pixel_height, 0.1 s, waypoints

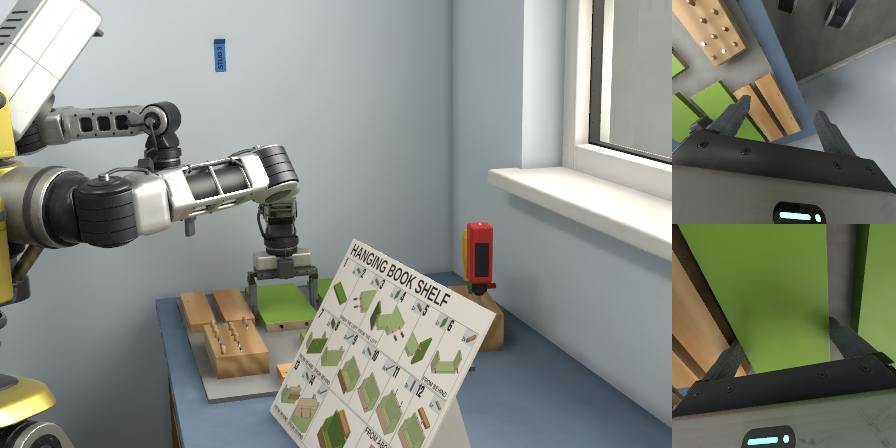R -122 592 1855, 0 100 0, 97 0 25, 110. L -332 397 1775, 0 100 0, -90 0 43, 89. Base. Camera 613, -1 22 98, 100 3 0

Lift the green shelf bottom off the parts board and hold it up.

R283308021500500500488 L170227216497491496460 B500500500
